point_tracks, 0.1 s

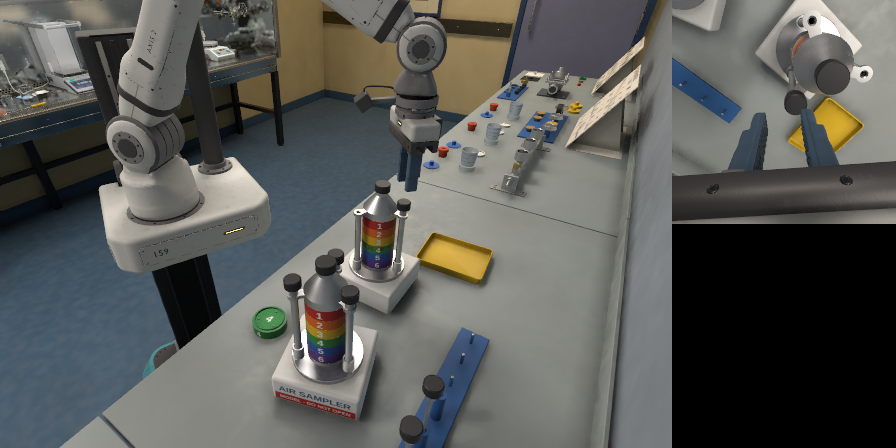R 129 -80 695, 0 83 56, -20 -54 82, 30. Base. Camera 613, 0 -83 -56
0: (413.5, 113.0, 0.628)
1: (411.1, 185.0, 0.674)
2: (401.5, 172.6, 0.715)
base: (0.000, 0.000, 0.000)

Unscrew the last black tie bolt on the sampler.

0: (412.3, 116.1, 0.643)
1: (407.5, 186.3, 0.690)
2: (403.1, 173.7, 0.731)
